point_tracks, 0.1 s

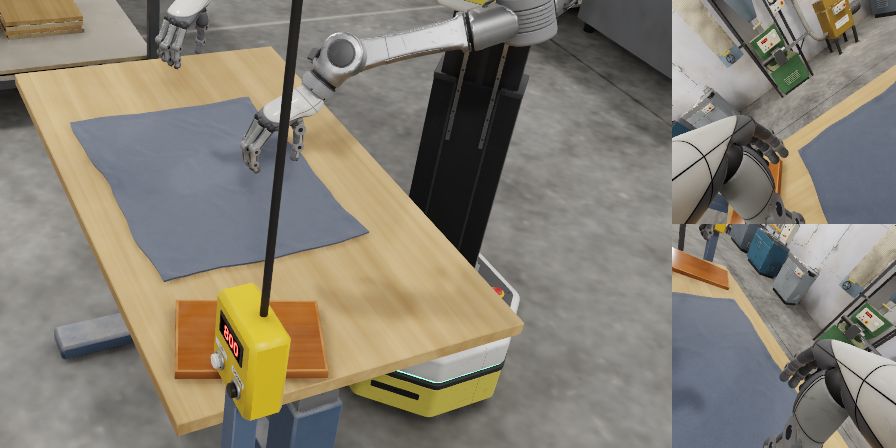R -329 -374 2010, -13 80 58, -53 44 -73, 71, tips 11 7 134, 25 94 135, 6 94 135, -11 95 131. L -118 -126 1688, -15 80 58, 86 -18 48, 71, tips 12 -8 134, 25 -95 136, 6 -95 135, -11 -95 131. Camera 1143, 13 -80 -59
0: (188.6, 2.8, 1.940)
1: (199.5, 47.8, 2.043)
2: (172.9, 60.4, 1.977)
3: (0.011, 0.007, 0.134)
4: (0.025, 0.094, 0.135)
5: (0.006, 0.094, 0.135)
6: (-0.011, 0.095, 0.131)
10: (279.1, 98.4, 1.618)
11: (293.1, 151.6, 1.709)
12: (249.4, 158.8, 1.666)
13: (0.012, -0.008, 0.134)
14: (0.025, -0.095, 0.136)
15: (0.006, -0.095, 0.135)
16: (-0.011, -0.095, 0.131)

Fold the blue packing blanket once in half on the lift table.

0: (181.4, -4.5, 1.952)
1: (191.5, 42.5, 2.046)
2: (166.4, 50.5, 1.998)
3: (0.013, 0.017, 0.134)
4: (0.025, 0.084, 0.135)
5: (0.006, 0.084, 0.135)
6: (-0.011, 0.085, 0.131)
10: (278.5, 98.1, 1.619)
11: (288.3, 152.4, 1.705)
12: (254.0, 158.3, 1.671)
13: (0.014, -0.018, 0.134)
14: (0.025, -0.084, 0.136)
15: (0.006, -0.084, 0.135)
16: (-0.011, -0.084, 0.131)
